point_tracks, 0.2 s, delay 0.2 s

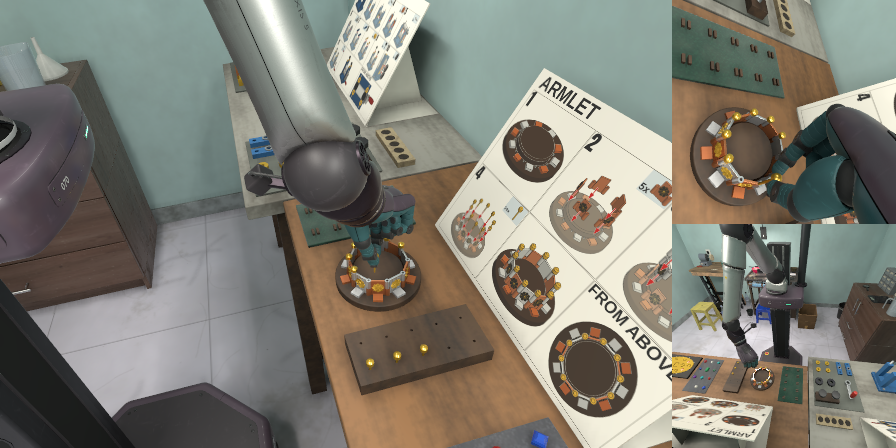R 54 40 615, 17 78 60, 37 -62 69, 0, tips 15 37 124, 17 56 125, 6 45 63, -10 42 57, -22 42 51. Base. Camera 525, -7 -76 -64
0: (363.0, 178.7, 0.542)
1: (372.1, 256.8, 0.608)
2: (376.6, 247.2, 0.622)
3: (0.015, 0.037, 0.124)
4: (0.017, 0.056, 0.125)
5: (0.006, 0.045, 0.063)
6: (-0.010, 0.042, 0.057)
7: (-0.022, 0.042, 0.051)
base: (0.000, 0.000, 0.000)

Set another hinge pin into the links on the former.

0: (355.8, 180.5, 0.555)
1: (365.2, 256.7, 0.621)
2: (369.8, 247.3, 0.635)
3: (0.018, 0.052, 0.119)
4: (0.019, 0.042, 0.120)
5: (0.006, 0.045, 0.062)
6: (-0.011, 0.043, 0.056)
7: (-0.021, 0.041, 0.051)
